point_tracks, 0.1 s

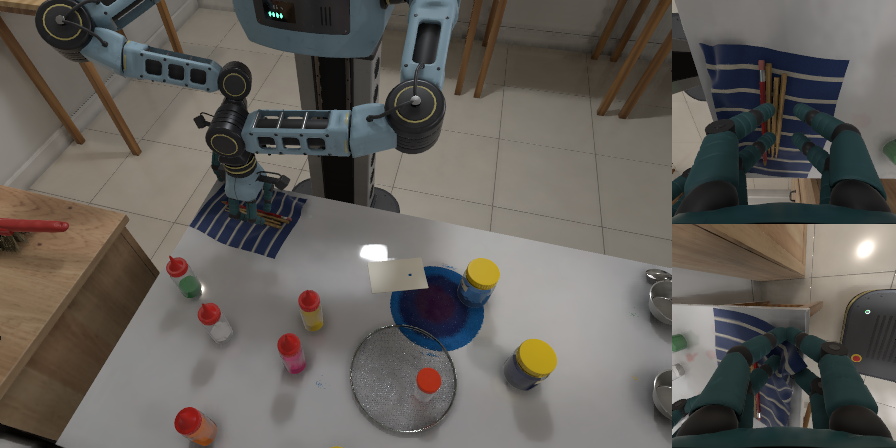R -246 -108 974, -18 84 51, 28 -45 85, 0, tips 19 -3 132, 19 8 133, -19 3 132, -19 -11 134. L -169 -26 885, 4 59 81, -29 78 -56, 18, tips 19 17 131, 19 -17 131, -19 -17 131, -19 17 131. Base. Camera 735, -4 -59 -80
0: (231.6, 126.7, 0.913)
1: (226.4, 177.9, 0.966)
2: (230.7, 174.8, 0.983)
3: (0.019, -0.003, 0.132)
4: (0.019, 0.008, 0.133)
5: (-0.019, 0.003, 0.132)
6: (-0.019, -0.011, 0.134)
10: (242.0, 171.2, 0.789)
11: (251.0, 217.5, 0.875)
12: (258.1, 203.7, 0.896)
13: (0.019, 0.017, 0.131)
14: (0.019, -0.017, 0.131)
15: (-0.019, -0.017, 0.131)
16: (-0.019, 0.017, 0.131)
base: (0.000, 0.000, 0.000)

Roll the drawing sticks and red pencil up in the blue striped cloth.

0: (231.6, 126.7, 0.913)
1: (226.4, 177.8, 0.966)
2: (230.7, 174.7, 0.983)
3: (0.019, 0.008, 0.126)
4: (0.019, -0.009, 0.124)
5: (-0.019, -0.012, 0.123)
6: (-0.019, 0.009, 0.124)
10: (235.9, 179.1, 0.786)
11: (245.2, 224.6, 0.873)
12: (252.5, 210.6, 0.894)
